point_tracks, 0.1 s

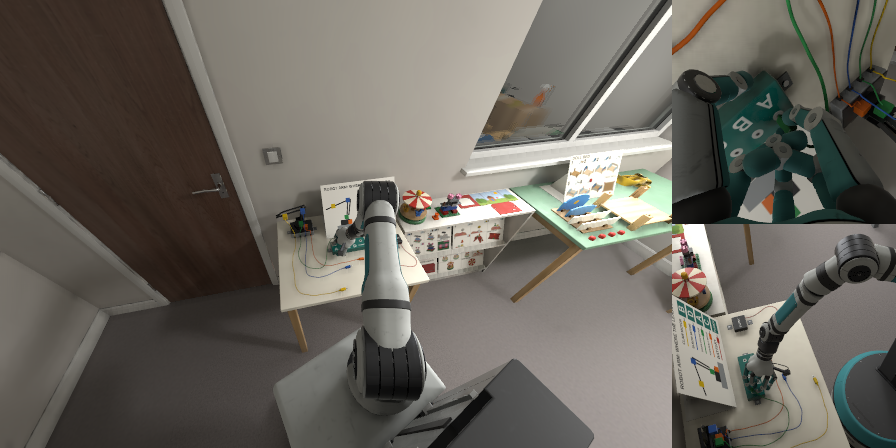R 2 99 1189, -45 34 83, -18 -94 29, 47, tips 0 -62 146, 11 -4 147, -12 -18 92, -7 9 147, 14 5 119. Base. Camera 966, 0 -71 -71
0: (346.5, 235.0, 1.090)
1: (336.4, 247.8, 1.179)
2: (334.2, 235.6, 1.199)
3: (0.000, -0.062, 0.146)
4: (0.011, -0.004, 0.147)
5: (-0.012, -0.018, 0.092)
6: (-0.007, 0.009, 0.147)
7: (0.014, 0.005, 0.119)
base: (0.000, 0.000, 0.000)

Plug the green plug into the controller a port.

0: (346.3, 235.7, 1.093)
1: (336.1, 247.1, 1.185)
2: (334.4, 237.7, 1.200)
4: (-0.002, 0.001, 0.139)
5: (-0.012, -0.017, 0.094)
6: (0.002, -0.002, 0.139)
7: (0.016, 0.006, 0.115)
